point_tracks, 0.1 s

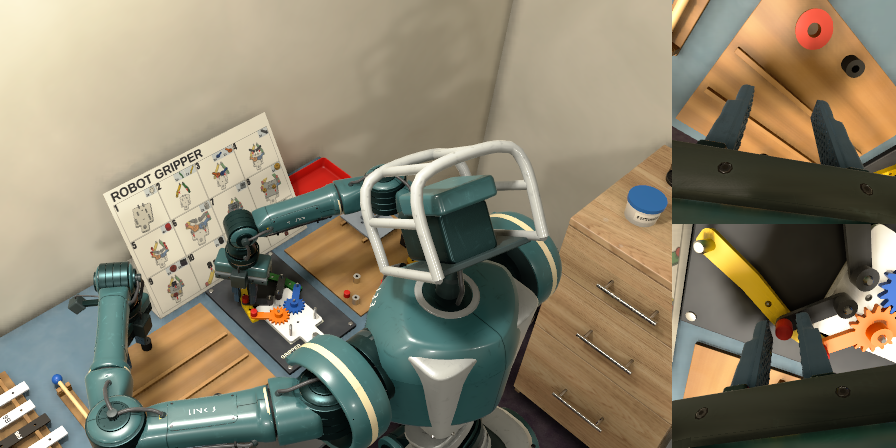R -196 156 1735, -4 71 71, 98 15 -9, 23. L -389 244 1540, -3 71 71, 30 -67 68, 52. Base. Camera 1386, 3 -70 -71
0: (241.9, 257.7, 1.650)
1: (234.8, 293.6, 1.737)
2: (254.1, 296.7, 1.733)
10: (122.6, 310.9, 1.455)
11: (141.0, 335.8, 1.565)
12: (123.3, 365.1, 1.516)
base: (0.000, 0.000, 0.000)

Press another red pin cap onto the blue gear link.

0: (242.2, 252.6, 1.637)
1: (235.0, 289.0, 1.724)
2: (254.5, 292.1, 1.720)
10: (122.6, 310.9, 1.456)
11: (141.0, 335.9, 1.565)
12: (123.3, 365.1, 1.516)
